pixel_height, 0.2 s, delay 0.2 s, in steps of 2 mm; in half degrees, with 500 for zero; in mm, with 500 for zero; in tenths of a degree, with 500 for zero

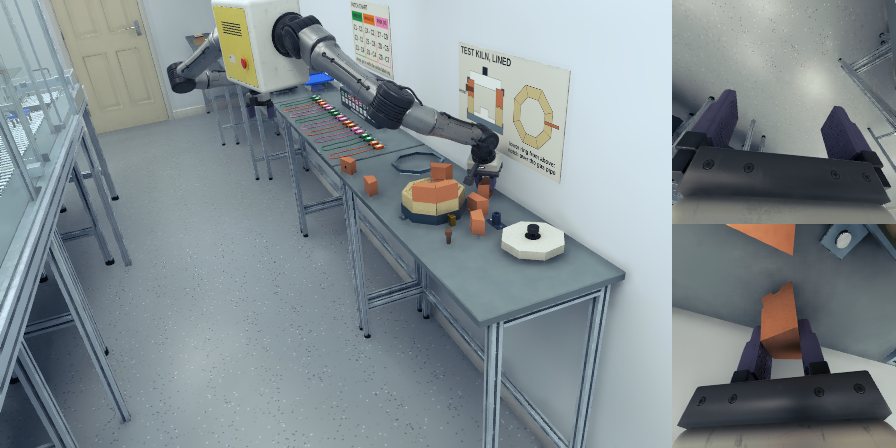R 390 740 1531, 15 95 27, -87 0 49, 31. L -418 684 2353, 0 100 0, 89 0 -46, 94. Base. Camera 1636, -6 48 88, 99 12 0

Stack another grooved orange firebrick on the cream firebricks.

R485165475500500500490 L261114476 B500500500
